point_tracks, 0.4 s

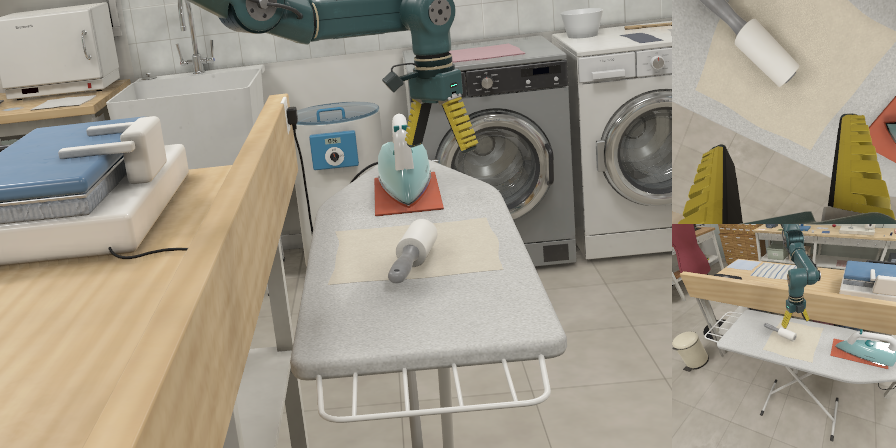R 180 -129 1717, 12 95 30, -68 -14 72, 92. Base. Camera 1454, -12 -95 -30
0: (433.9, 77.9, 1.681)
1: (465.5, 150.2, 1.677)
2: (416.1, 144.6, 1.757)
base: (0.000, 0.000, 0.000)

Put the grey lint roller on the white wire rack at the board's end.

0: (417.5, 112.4, 1.656)
1: (455.0, 183.1, 1.663)
2: (394.4, 181.6, 1.718)
